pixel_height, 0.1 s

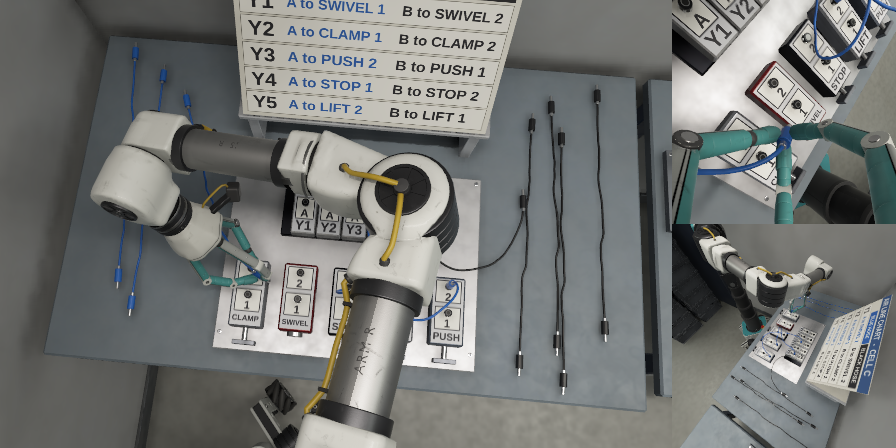R -134 960 158, 44 86 -24, 4 -29 -96, 8, tips 0 -10 198, 11 6 198, -7 4 198. Base. Camera 1083, -1 97 24, 100 1 0

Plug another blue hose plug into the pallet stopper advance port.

R264279132505482509492t500506498i489494496m511495496 B500500500
